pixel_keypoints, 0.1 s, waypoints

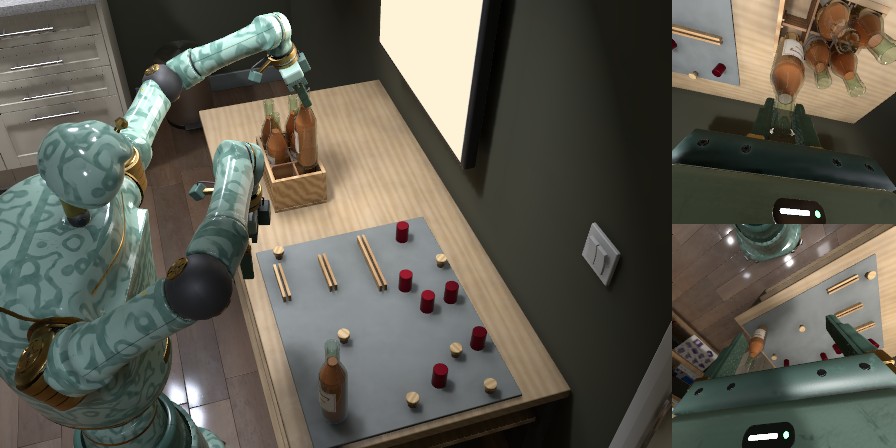R -163 49 1365, 1 72 69, -2 -69 72, 110. L -78 -313 1789, 34 61 72, -29 -66 69, 28. Base. Camera 2161, -1 -72 -69

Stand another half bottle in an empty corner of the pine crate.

R408468500412575500416501500 L449260503467312498468319508 B500499500
